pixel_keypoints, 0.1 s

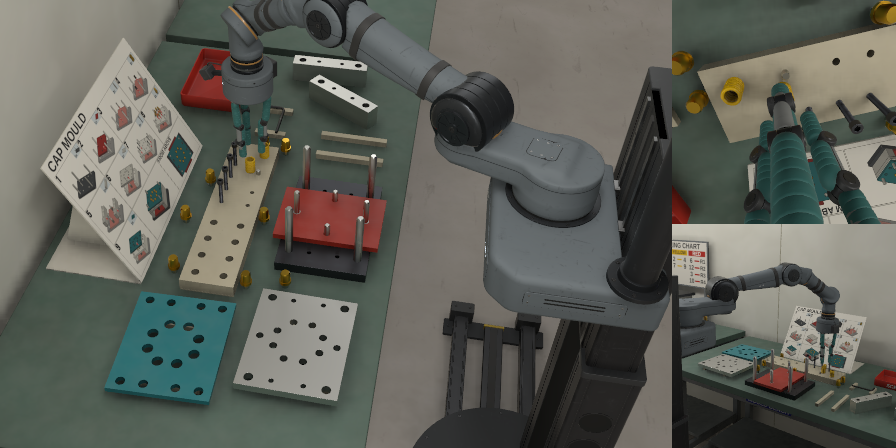R -178 -164 1892, -3 72 69, 36 66 -66, 30. Base. Camera 1304, 4 -72 -70

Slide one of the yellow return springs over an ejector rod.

R412312500411371500418392500 B500500500
